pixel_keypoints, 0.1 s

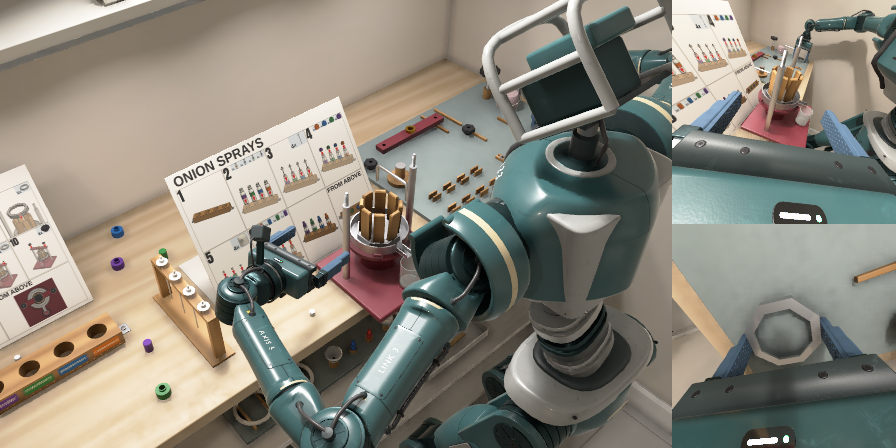R 543 -233 1781, 3 74 67, -54 -55 63, 87. L -35 39 1236, 58 -39 72, 81 37 -45, 109. Base. Camera 1057, -3 -74 -67

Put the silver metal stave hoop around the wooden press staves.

R720292491726367493697340490 B500500500
